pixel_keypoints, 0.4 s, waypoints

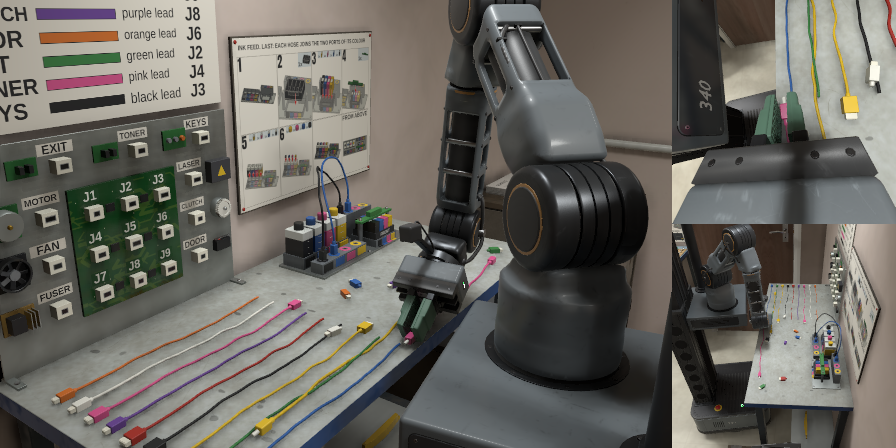R 110 148 903, -43 76 -50, -85 -16 49, 11. Base. Camera 1301, 0 -95 -32

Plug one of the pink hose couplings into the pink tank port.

R610485488588587502575583496 B500500500
